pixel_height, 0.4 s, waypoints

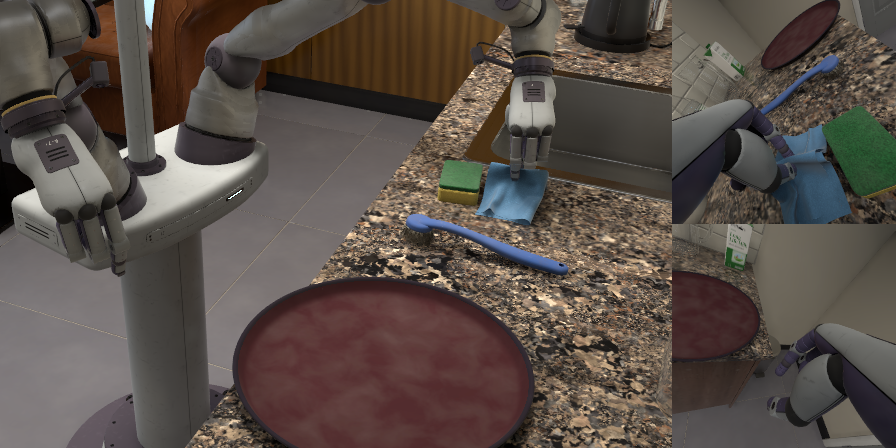R -237 532 812, 10 99 9, 54 2 -84, 11, tips 16 28 137, 25 74 138, 5 36 98, -11 31 88. L 318 638 1258, 7 100 -1, 10 1 100, 0, tips 17 -41 136, 23 -56 136, 5 -35 92, -11 -27 73. Camera 694, 2 51 86, 100 -4 0

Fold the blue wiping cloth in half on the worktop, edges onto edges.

R102255162t500500500i500501500m500500500r500500500 L520168060500500500501t501490498i499506498m500502491r500500498
